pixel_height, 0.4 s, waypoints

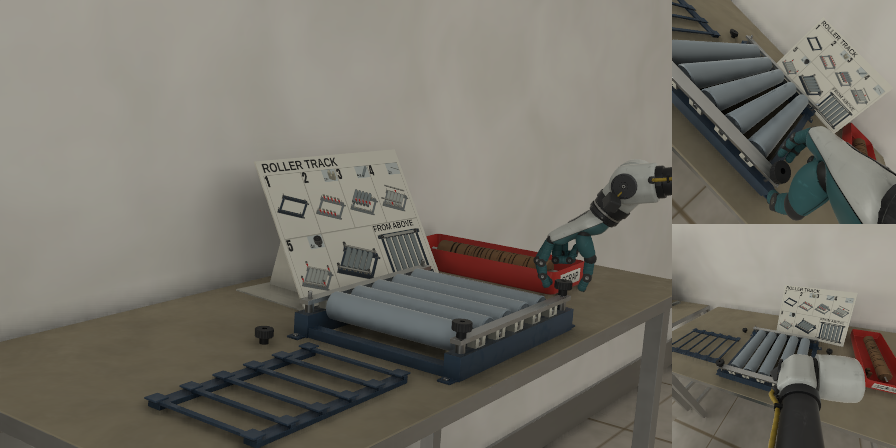R 438 440 1792, 1 100 0, -90 1 44, 47, tips 15 16 124, 24 78 125, 6 78 125, -10 40 66, -21 39 59. Base. Camera 532, 1 19 98, 100 -5 0

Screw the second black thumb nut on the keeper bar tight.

R564281092500437500501t500500500i500500500m500500500r500500500l500500499 B500500500
